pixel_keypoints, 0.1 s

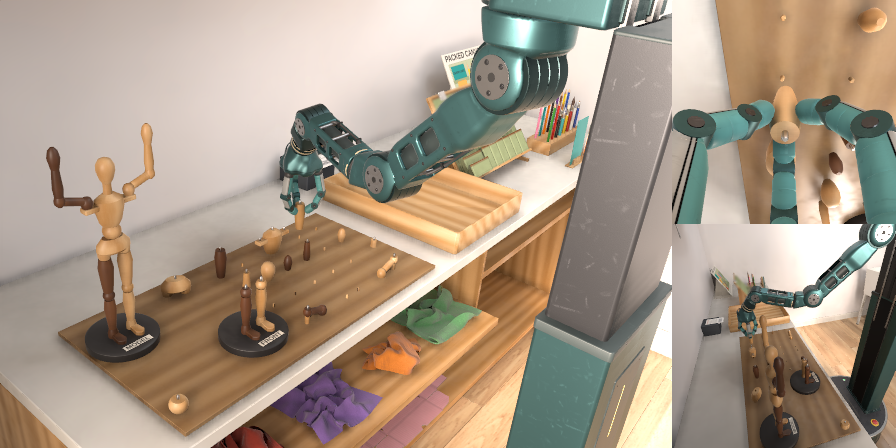R -85 -41 1563, -6 88 46, 36 45 -82, 19, tips 0 -17 152, 16 9 152, -15 9 152. Base. Camera 785, 6 -89 -46

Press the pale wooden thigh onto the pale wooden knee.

R461388466456459463461465471t500515493i479488487m520488487 B500500500
